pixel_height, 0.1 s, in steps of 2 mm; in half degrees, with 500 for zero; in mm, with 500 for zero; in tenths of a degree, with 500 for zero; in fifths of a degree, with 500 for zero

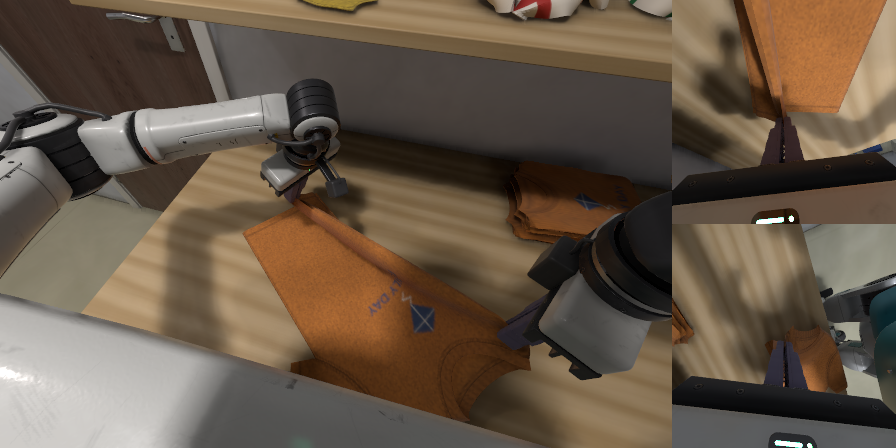R 214 357 93, 2 100 3, -71 3 -70, 4. L -91 451 398, -24 93 29, -71 3 -70, 3. Base. Head 14 54. Camera 1288, 0 81 58, 100 0 0

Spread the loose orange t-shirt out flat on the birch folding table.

R529322471502489498496 L284197424498489495497 E499500
